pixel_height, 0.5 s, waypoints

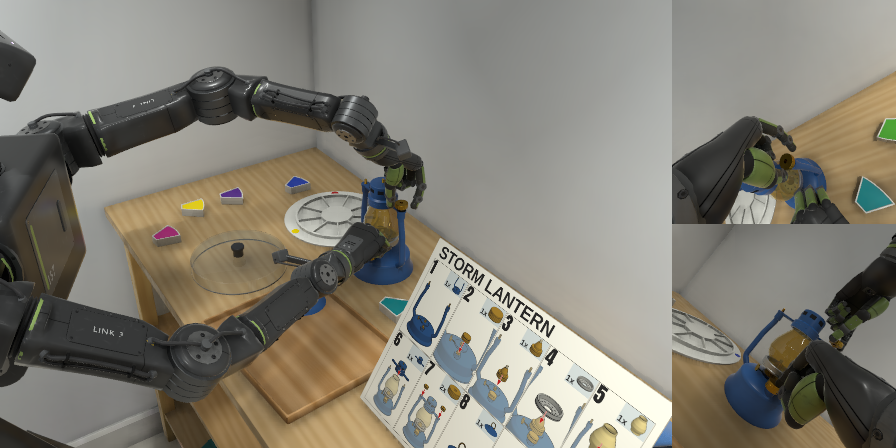R 53 802 1183, 39 72 58, 41 -70 59, 0, tips 21 44 81, 17 48 125, 6 44 74, -10 40 66, -22 38 60. L 112 682 1174, 0 100 0, -78 0 -63, 6, tips -1 -32 124, 31 -62 125, 7 -44 73, -10 -41 65, -22 -40 59. Base. Camera 870, -1 53 85, 100 2 0

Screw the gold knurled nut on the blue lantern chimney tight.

R370259051498501501500t500500500i503485493m500500500r500499500l500501500 L402201187500500500497t518495498i485504498m500500499r500500500l500500500 B500500500
